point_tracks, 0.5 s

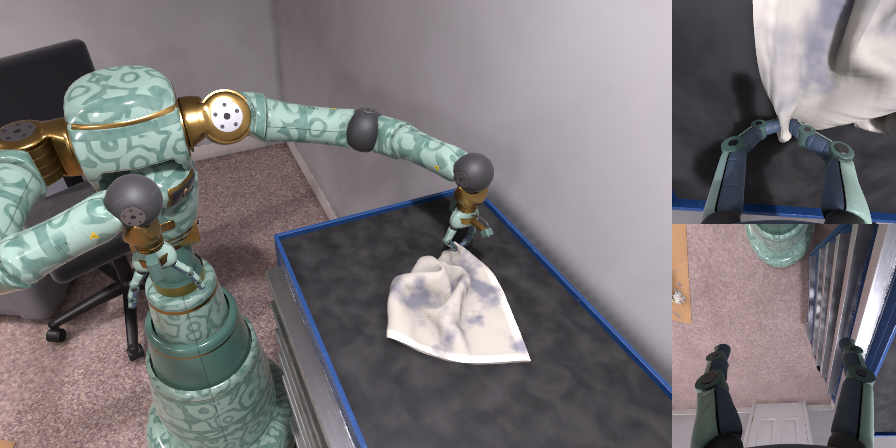R -246 101 736, 1 75 66, 94 -24 25, 83, tips 0 -50 96, 0 49 97. L 233 43 962, 1 75 66, -90 29 -32, 1, tips 0 7 94, 0 -5 94. Camera 1646, -2 -75 -66
0: (144.6, 231.6, 0.657)
1: (129.4, 302.4, 0.723)
2: (201.7, 282.9, 0.749)
3: (0.000, -0.050, 0.096)
4: (0.000, 0.049, 0.097)
10: (467.4, 196.2, 0.884)
11: (452.6, 247.5, 0.959)
12: (461.8, 244.1, 0.966)
13: (0.000, 0.007, 0.094)
14: (0.000, -0.005, 0.094)

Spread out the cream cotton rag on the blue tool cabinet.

0: (143.8, 231.1, 0.657)
1: (128.9, 302.0, 0.723)
2: (201.2, 282.5, 0.749)
10: (433.1, 185.7, 0.868)
11: (422.6, 239.6, 0.942)
12: (429.3, 234.5, 0.952)
13: (0.000, -0.017, 0.074)
14: (0.000, 0.028, 0.062)
